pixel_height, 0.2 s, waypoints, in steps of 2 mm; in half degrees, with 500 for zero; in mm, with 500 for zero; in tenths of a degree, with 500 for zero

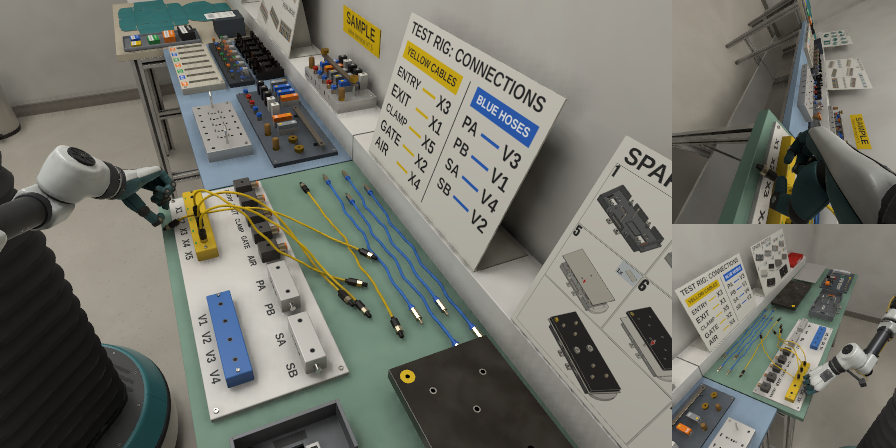R -339 586 736, 54 84 3, -5 -1 100, 9, tips 18 30 106, 18 64 108, 6 43 74, -10 40 66, -21 39 60. Base. Camera 1480, 0 64 77, 100 0 0

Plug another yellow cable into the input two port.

R167214446500499504501t500500500i500499500m500500500r500500500l500500500 B500500500
